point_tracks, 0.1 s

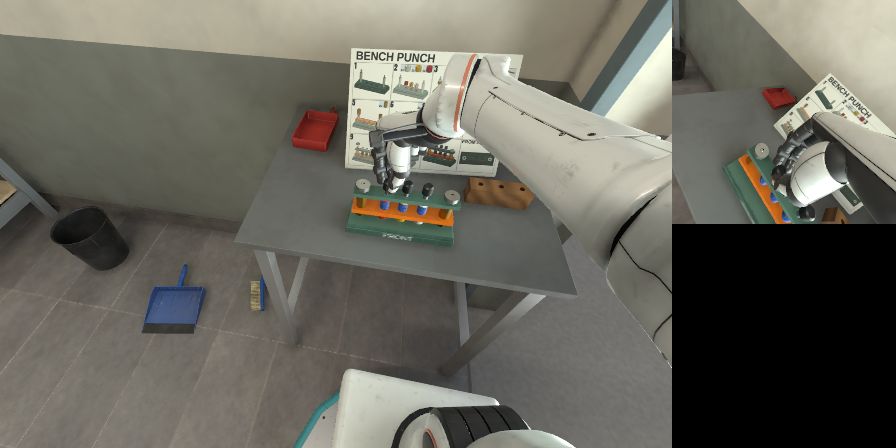R 112 -92 657, 0 63 78, -24 -75 61, 10, tips 21 50 176, 33 81 177, 8 81 177, -15 61 79, -31 60 72. Base. Camera 597, 0 -63 -78
0: (397.1, 130.4, 0.564)
1: (390.7, 184.1, 0.648)
2: (385.9, 174.7, 0.666)
3: (0.021, 0.050, 0.176)
4: (0.033, 0.081, 0.177)
5: (0.008, 0.081, 0.177)
6: (-0.015, 0.061, 0.079)
7: (-0.031, 0.060, 0.072)
base: (0.000, 0.000, 0.000)

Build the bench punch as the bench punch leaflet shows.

0: (397.0, 129.5, 0.562)
1: (389.9, 182.0, 0.649)
2: (386.7, 175.7, 0.662)
3: (0.025, 0.081, 0.164)
4: (0.030, 0.064, 0.171)
5: (0.008, 0.067, 0.171)
6: (-0.015, 0.061, 0.080)
7: (-0.030, 0.060, 0.072)
